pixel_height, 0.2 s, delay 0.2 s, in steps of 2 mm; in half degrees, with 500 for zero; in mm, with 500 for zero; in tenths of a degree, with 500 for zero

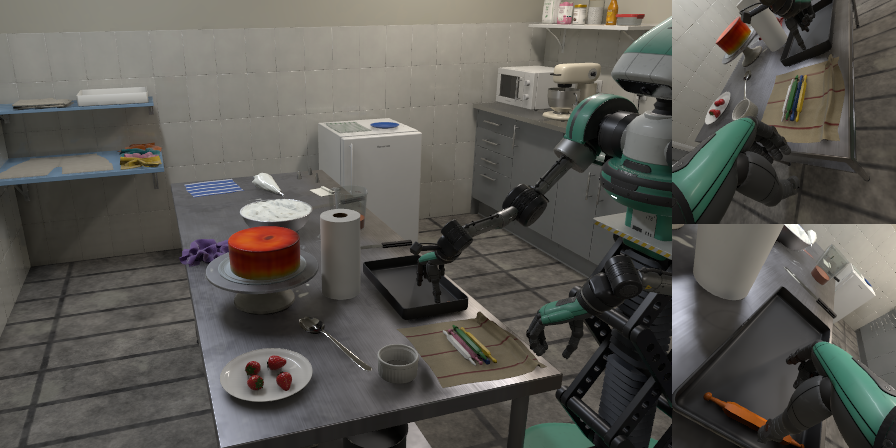R 241 713 1439, 0 100 1, -33 -1 94, 64, tips 16 -6 125, 15 101 125, 7 44 74, -10 40 66, -22 39 59. L 440 656 1047, 0 100 0, 81 0 -58, 30, tips 15 -24 124, 21 -69 125, 4 -69 125, -13 -70 122, -27 -72 109. Base. Camera 1594, 0 34 94, 100 1 0

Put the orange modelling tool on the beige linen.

R427291439500500500501t499498500i500500500m500500500r500500500l500500500 L554348469500500500499t500500500i500500500m500499500r500499500l500500500 B500500500
